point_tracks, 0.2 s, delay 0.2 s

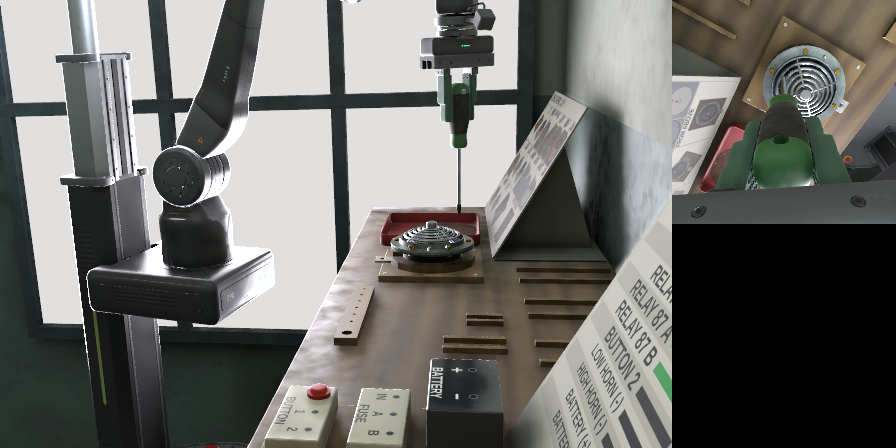R 196 -178 1211, 4 97 23, -91 13 -39, 31. Base. Camera 378, -4 -97 -23
0: (455.9, 36.2, 1.183)
1: (469.7, 111.5, 1.221)
2: (442.7, 113.9, 1.201)
base: (0.000, 0.000, 0.000)

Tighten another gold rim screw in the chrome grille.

0: (441.1, 30.0, 1.173)
1: (442.9, 106.1, 1.221)
2: (440.0, 108.3, 1.182)
